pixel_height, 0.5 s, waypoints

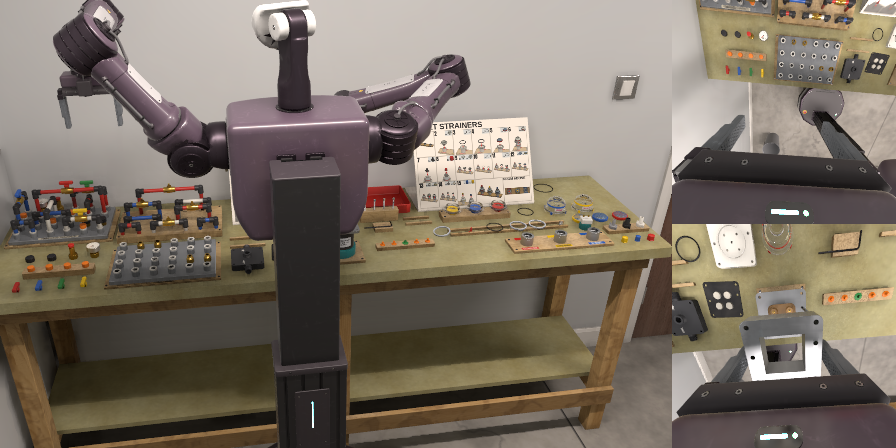R 26 865 1698, 1 100 0, 99 0 16, 95. L -586 568 1533, 0 100 0, 99 0 16, 110. Base. Camera 1064, 0 49 87, 100 0 0

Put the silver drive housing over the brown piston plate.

R342203189500500500490 L094120497 B500500500
